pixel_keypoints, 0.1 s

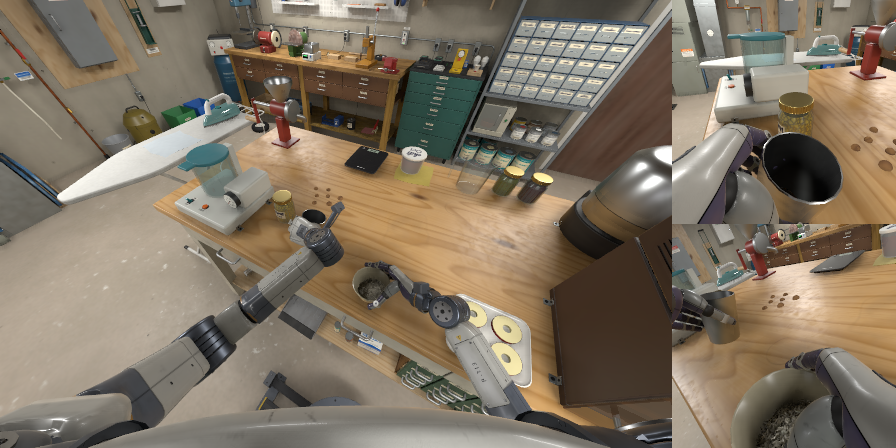R 99 178 664, -82 34 46, 7 -75 66, 96, tips 16 -20 118, 22 110 123, 4 106 125, -12 102 121, -27 99 105. L -81 12 744, 16 7 99, 89 42 -17, 67, tips 16 -6 124, 21 -88 126, 4 -87 125, -13 -82 122, -28 -84 109. Base. Head -1 48. Camera 661, 0 -67 -74

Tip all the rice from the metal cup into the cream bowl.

R571574501533616501532563501t500501500i499494502m500500500r500500500l499502499 L463493542482496543463489531t500473497i499515500m500509499r501504499 B500500500 E501499
